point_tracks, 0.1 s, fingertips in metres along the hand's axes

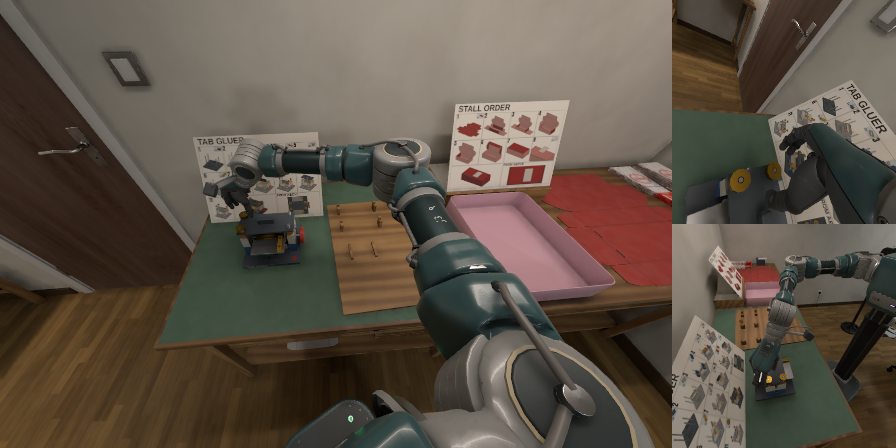R -285 -45 674, -1 67 74, -82 -43 38, 60, tips 15 10 125, 24 84 126, 6 85 126, -10 40 66, -22 39 60. Base. Head -30 47. Camera 619, 0 -68 -73
0: (226.4, 174.8, 0.586)
1: (249.4, 213.4, 0.659)
2: (232.0, 202.8, 0.690)
3 thumb: (0.015, 0.010, 0.125)
4 index: (0.024, 0.084, 0.126)
5 middle: (0.006, 0.085, 0.126)
6 ring: (-0.010, 0.040, 0.066)
7 little: (-0.022, 0.039, 0.060)
base: (0.000, 0.000, 0.000)
head: (-0.527, 0.820)

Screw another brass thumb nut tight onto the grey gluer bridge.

0: (226.7, 176.5, 0.589)
1: (249.4, 214.6, 0.663)
2: (232.5, 204.2, 0.693)
3 thumb: (0.015, 0.012, 0.125)
4 index: (0.023, 0.082, 0.126)
5 middle: (0.006, 0.082, 0.126)
7 little: (-0.021, 0.039, 0.060)
